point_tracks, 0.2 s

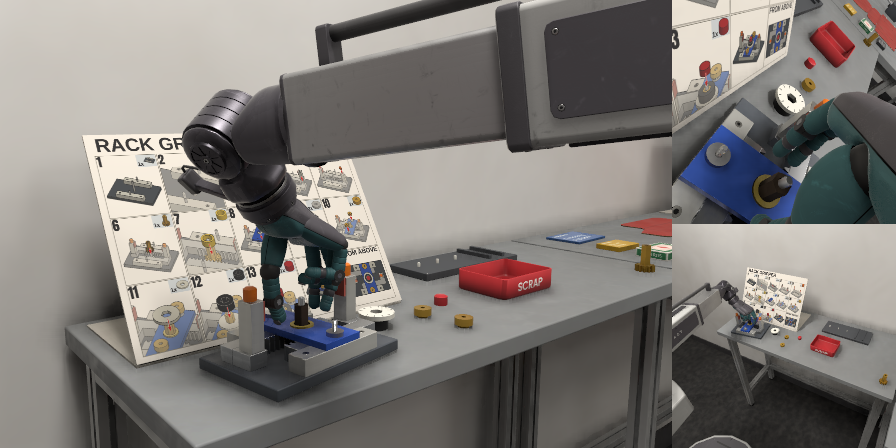R -42 95 732, 0 99 16, 68 -12 73, 51, tips 15 14 122, 24 79 123, 6 81 123, -9 31 77, -18 32 69. Camera 280, -1 -99 -16
0: (298.3, 202.6, 0.712)
1: (277.2, 310.7, 0.706)
2: (320.3, 297.8, 0.757)
3: (0.015, 0.014, 0.122)
4: (0.024, 0.079, 0.123)
5: (0.006, 0.081, 0.123)
6: (-0.009, 0.031, 0.077)
7: (-0.018, 0.032, 0.069)

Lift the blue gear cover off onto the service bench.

0: (298.3, 202.8, 0.712)
1: (272.2, 312.4, 0.700)
2: (324.7, 296.6, 0.763)
3: (0.015, 0.007, 0.122)
4: (0.024, 0.086, 0.123)
5: (0.007, 0.088, 0.123)
6: (-0.008, 0.031, 0.078)
7: (-0.018, 0.033, 0.070)
